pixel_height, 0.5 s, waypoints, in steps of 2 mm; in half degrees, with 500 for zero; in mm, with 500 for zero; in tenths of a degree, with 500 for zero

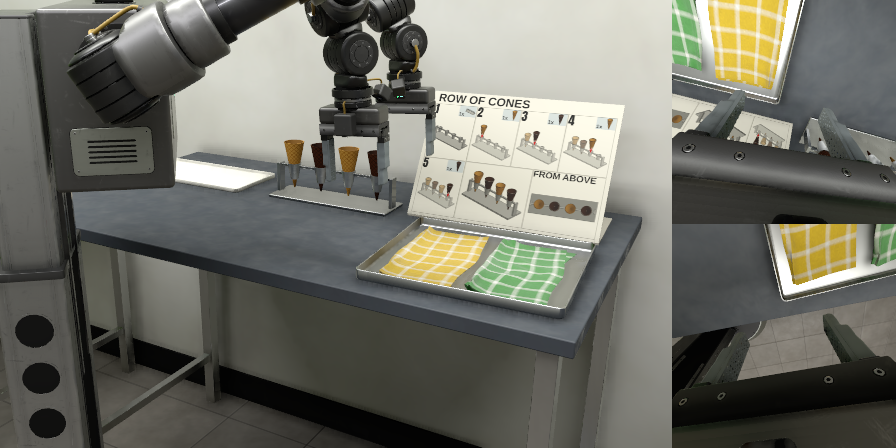R 37 328 1230, 6 100 -2, 89 -6 -44, 88. L 144 328 1446, 6 100 -2, -89 7 44, 88. Base. Camera 1369, 0 32 95, 100 0 0

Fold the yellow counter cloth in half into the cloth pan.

R352168526503500507500 L403142526503500507500 B500500500
